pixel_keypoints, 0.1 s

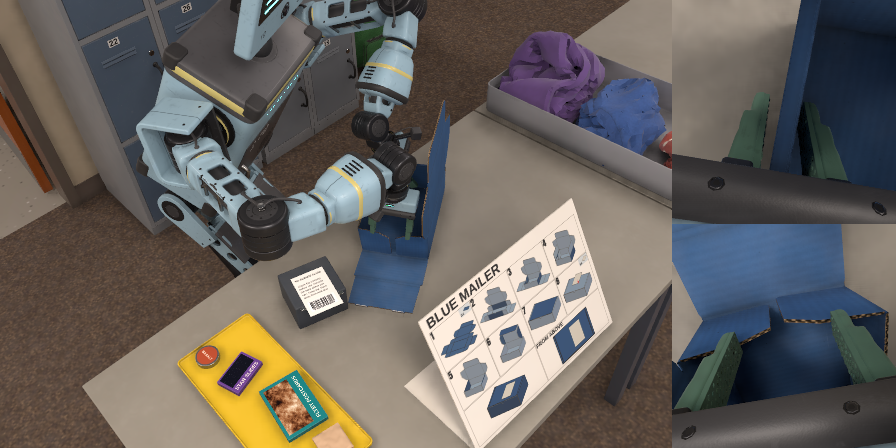R 125 15 1509, 3 67 74, -96 -18 20, 71. L 203 -118 1712, 58 56 59, -26 81 -52, 24. Base. Camera 1188, -9 -69 -72

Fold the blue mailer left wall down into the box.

R556452498576513498534502499 L552393505576443506579427503 B500500500
